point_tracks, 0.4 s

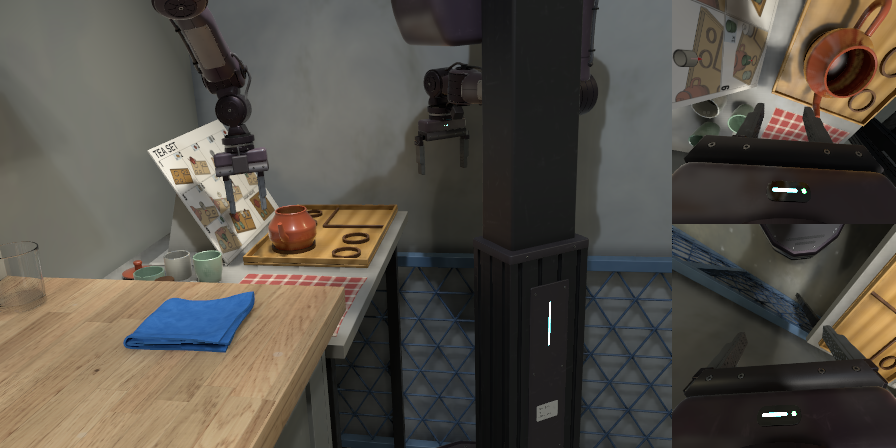R 269 -146 1690, 7 95 30, -93 17 -33, 110. L -191 -39 1460, 12 97 20, 99 -13 3, 56. Base. Camera 515, -7 -95 -30
0: (440.8, 117.5, 1.654)
1: (464.2, 161.4, 1.711)
2: (419.1, 168.9, 1.668)
10: (239.0, 150.1, 1.435)
11: (264.6, 202.7, 1.461)
12: (229.9, 207.2, 1.458)
base: (0.000, 0.000, 0.000)

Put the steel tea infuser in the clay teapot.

0: (440.8, 117.6, 1.654)
1: (464.2, 161.5, 1.711)
2: (419.1, 169.0, 1.668)
10: (202.9, 166.1, 1.370)
11: (234.3, 219.7, 1.398)
12: (191.5, 227.2, 1.382)
